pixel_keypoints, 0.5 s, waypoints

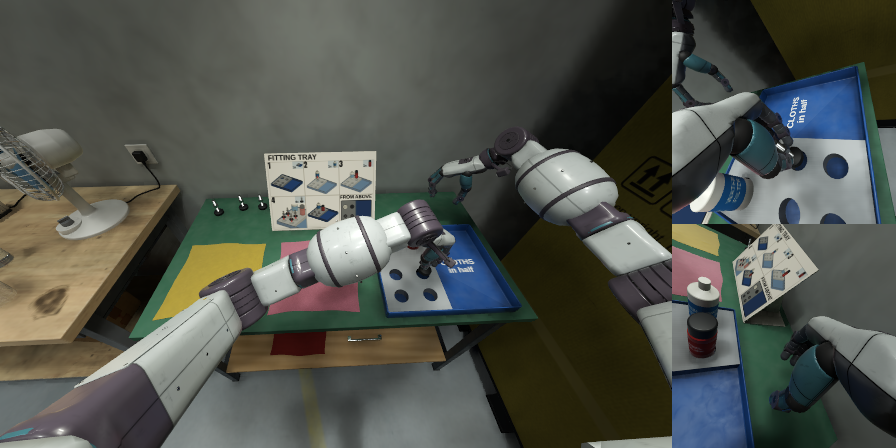R 402 -104 828, -1 70 72, -82 -41 40, 61, tips 21 17 153, 30 99 155, 6 99 155. L 289 118 697, 0 70 72, -81 42 -41, 11, tips 21 -41 152, 34 -73 154, 9 -73 154. Base. Head -3 46. Camera 680, 0 -70 -72

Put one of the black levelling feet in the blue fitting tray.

R620414500616462503597452497t500500500i500500500m500500500 L602521511588561513591556507t501485495i499508498m500507497 B500500500 E500500
